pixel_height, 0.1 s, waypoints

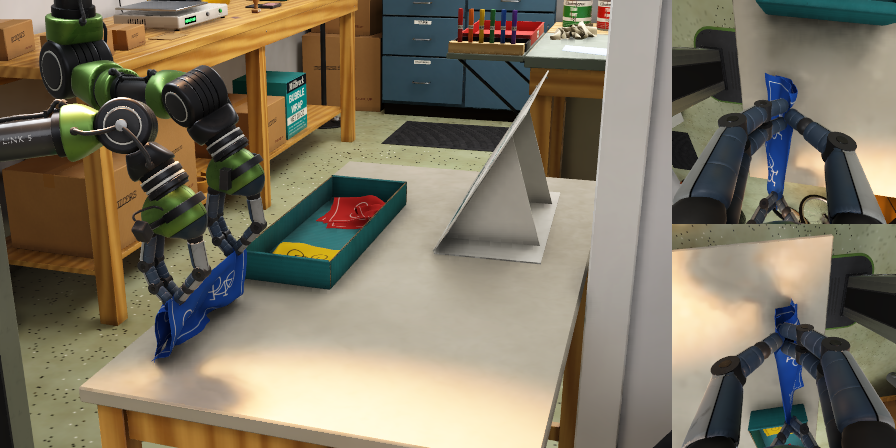R -230 515 1180, -9 100 3, -94 -9 33, 0, tips 0 -10 145, 12 4 146, -12 3 147. L -167 514 1360, -9 100 3, 94 9 -33, 0, tips 0 9 145, 12 -4 146, -12 -3 147. Base. Camera 621, 0 34 94, 100 1 0

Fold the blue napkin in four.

R189296101501500501500t500507497i500496498m500494497 L246247102500500501500t500494498i500505498m500506497 B500500500
